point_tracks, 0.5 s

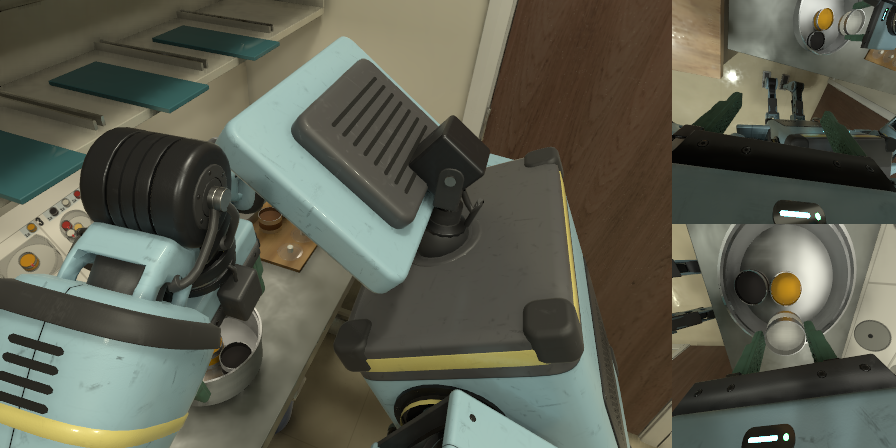R -206 120 788, -3 78 63, -99 -11 9, 55. L -108 109 459, 2 64 77, 33 -73 60, 110. Base. Camera 1582, 4 -78 -63
0: (204.3, 240.4, 0.713)
1: (235.5, 296.2, 0.785)
2: (193.4, 290.7, 0.791)
10: (195.5, 263.6, 0.367)
11: (254.7, 279.6, 0.498)
12: (193.1, 394.4, 0.420)
base: (0.000, 0.000, 0.000)

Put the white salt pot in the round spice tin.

0: (184.2, 284.9, 0.641)
1: (218.0, 337.3, 0.719)
2: (175.7, 339.7, 0.713)
10: (195.5, 263.8, 0.367)
11: (254.8, 279.7, 0.498)
12: (193.2, 394.5, 0.420)
